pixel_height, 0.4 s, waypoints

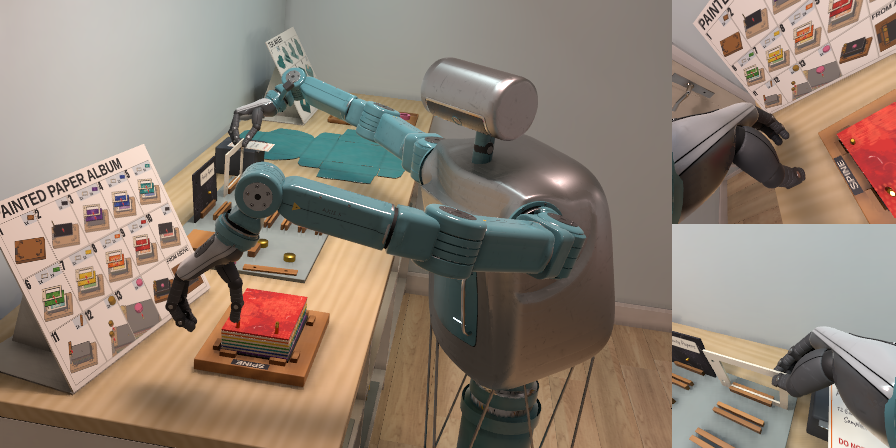R -193 605 2133, -11 77 -63, -99 0 17, 0, tips 15 41 123, 20 52 125, 4 53 124. L -135 596 1138, 20 98 0, 98 -20 1, 50, tips 15 -14 124, 21 -79 125, 4 -79 125. Base. Camera 717, 3 35 93, 100 -9 0

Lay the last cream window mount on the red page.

R246122168500500500500t505534480i498476487m501487493 L211316121500500500499t500500500i500500500m500500500 B500500500
